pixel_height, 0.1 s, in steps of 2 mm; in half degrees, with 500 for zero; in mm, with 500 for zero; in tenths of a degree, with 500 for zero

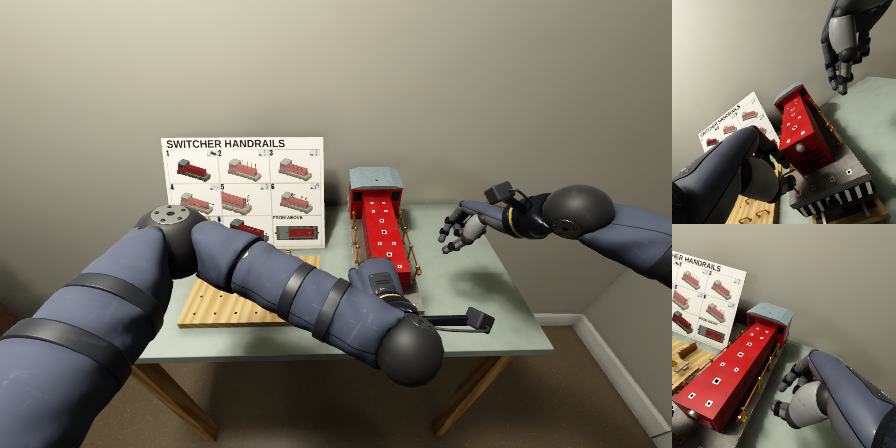R 220 398 405, -42 90 4, -2 -5 100, 4, tips 15 32 125, 16 60 125, 6 43 74, -10 40 66, -21 39 59. L 78 439 319, -1 92 40, 14 40 -91, 2, tips 15 -34 125, 16 -59 126, 7 -43 74, -10 -40 66, -21 -39 60. Base. Camera 1375, 0 65 76, 100 0 0

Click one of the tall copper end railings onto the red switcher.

R445241488t500500499i500500500m500500499r500500500l500500500 L376290467500500500501t500500500i500501500m500500500r500500500l500500500 B500500500
